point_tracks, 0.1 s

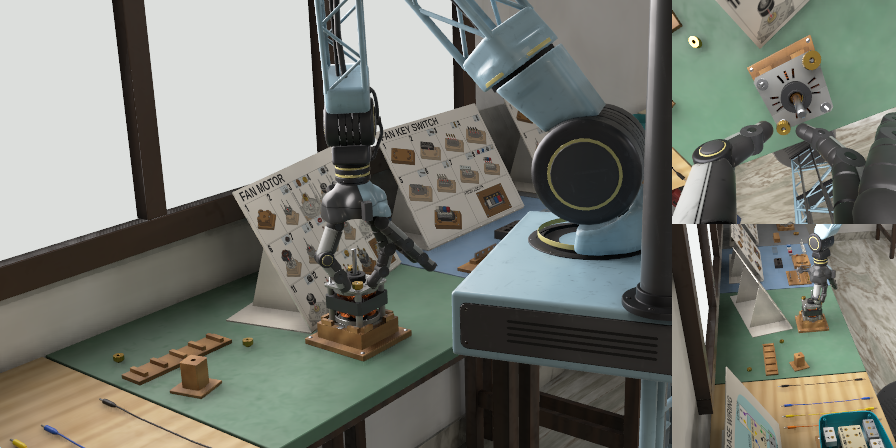R 39 95 1734, 6 96 28, 93 -15 33, 30, tips 0 -27 176, 30 124 158, 0 26 178, -30 125 157. Base. Camera 1524, -6 -96 -29
0: (353.8, 211.3, 1.701)
1: (344.1, 279.7, 1.726)
2: (370.5, 274.9, 1.743)
3: (0.000, -0.027, 0.176)
4: (0.030, 0.124, 0.158)
5: (0.000, 0.026, 0.178)
6: (-0.030, 0.125, 0.157)
base: (0.000, 0.000, 0.000)

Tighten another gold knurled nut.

0: (353.1, 210.3, 1.703)
1: (344.2, 278.3, 1.729)
2: (368.6, 273.9, 1.744)
4: (0.030, 0.125, 0.157)
5: (0.000, 0.022, 0.177)
